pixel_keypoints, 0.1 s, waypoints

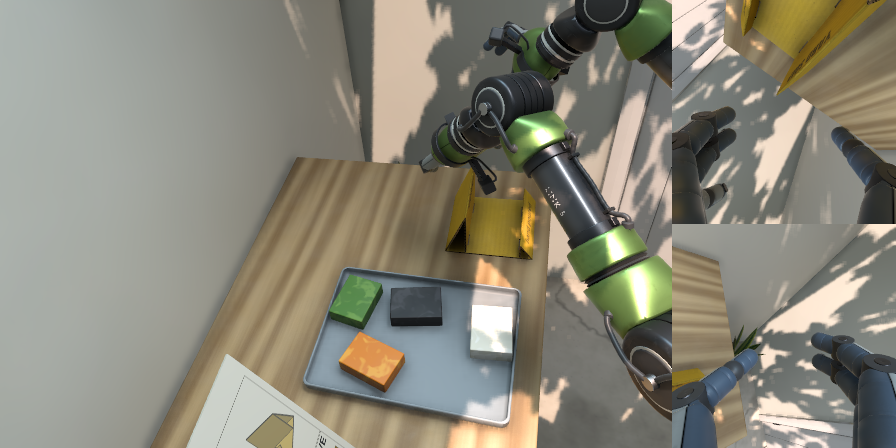R 249 -251 914, -32 -15 94, 29 -95 -6, 52, tips 0 -34 145, 12 34 147, -12 35 147. L 210 -118 930, 25 1 97, -88 41 23, 92, tips 0 55 145, 12 -54 147, -12 -54 147. Base. Camera 774, -16 -69 -71

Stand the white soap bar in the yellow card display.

R702227457628275443622198410t500500500i500500500m500500500 L621390481589406486623309467t500501500i500499500m500499500 B500500500
